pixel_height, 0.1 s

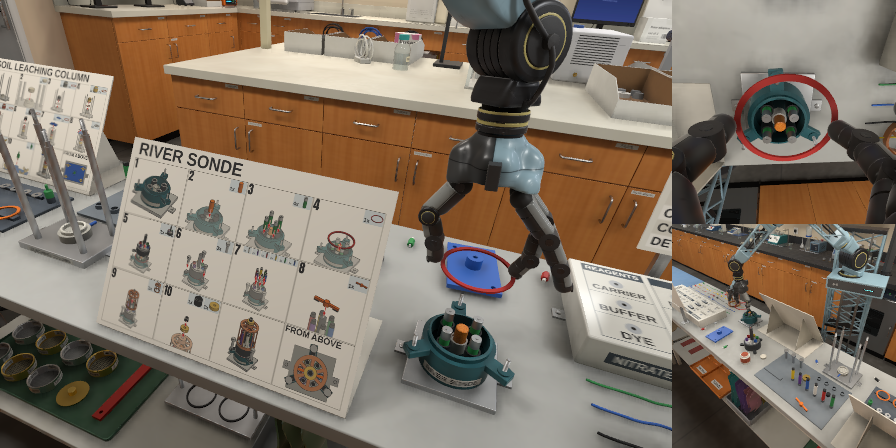R 220 314 455, 5 99 -10, 93 -9 -36, 88, tips 0 -58 176, 30 105 171, 0 53 178, -30 106 170. Base. Camera 480, 3 51 86, 100 -6 0

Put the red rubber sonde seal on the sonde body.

R472275153500500500485t500504500i500500500m500495500r500500500 B500500500
